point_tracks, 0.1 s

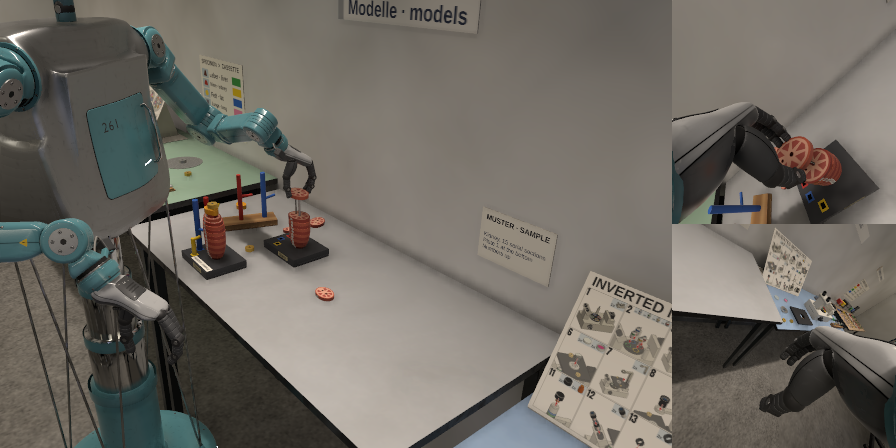R -303 206 943, 1 91 41, 97 9 -23, 65, tips 15 7 125, 21 87 126, 4 87 125. L -99 -93 1563, -1 90 43, -78 26 -57, 46, tips 15 -12 125, 21 -72 126, 4 -73 125. Base. Camera 750, 0 -91 -41
0: (140.5, 284.8, 0.894)
1: (128.2, 344.4, 0.953)
2: (174.7, 351.7, 0.933)
3: (0.015, 0.007, 0.125)
4: (0.021, 0.087, 0.126)
5: (0.004, 0.087, 0.125)
10: (297.8, 147.0, 1.511)
11: (288.8, 192.0, 1.544)
12: (308.4, 186.4, 1.582)
13: (0.015, -0.012, 0.125)
14: (0.021, -0.072, 0.126)
15: (0.004, -0.073, 0.125)
base: (0.000, 0.000, 0.000)

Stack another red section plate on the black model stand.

0: (140.5, 284.8, 0.894)
1: (128.2, 344.4, 0.953)
2: (174.6, 351.7, 0.933)
10: (297.5, 148.6, 1.515)
11: (291.2, 193.0, 1.550)
12: (306.3, 188.7, 1.579)
13: (0.015, -0.027, 0.123)
14: (0.020, -0.064, 0.123)
15: (0.004, -0.066, 0.123)
